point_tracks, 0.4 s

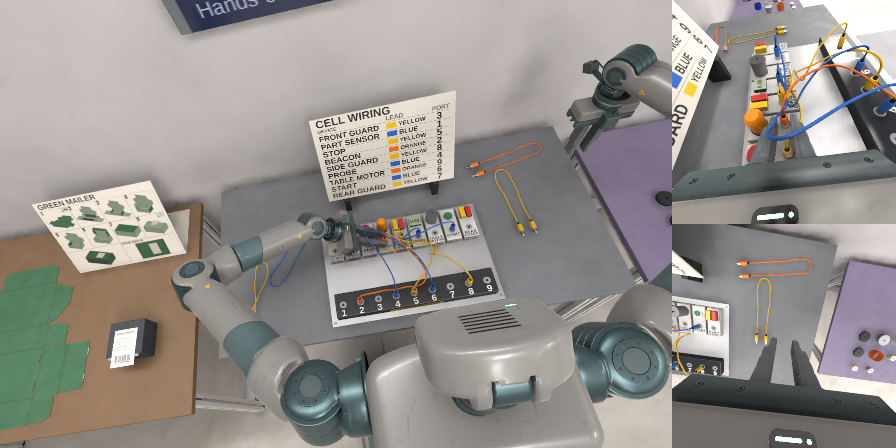R 638 -203 1006, 15 45 88, 98 -19 -7, 27. L 146 49 1209, 83 17 53, 13 87 -48, 24. Base. Camera 1163, -15 -46 -88
0: (597.0, 114.2, 0.901)
1: (567.3, 148.0, 1.008)
2: (585.4, 144.4, 1.004)
10: (350.3, 232.6, 1.146)
11: (382.2, 244.6, 1.199)
12: (379.6, 232.4, 1.220)
base: (0.000, 0.000, 0.000)

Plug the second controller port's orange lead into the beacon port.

0: (597.3, 114.3, 0.900)
1: (567.5, 148.1, 1.007)
2: (585.6, 144.5, 1.004)
10: (348.4, 232.3, 1.142)
11: (380.4, 244.4, 1.195)
12: (377.9, 232.2, 1.216)
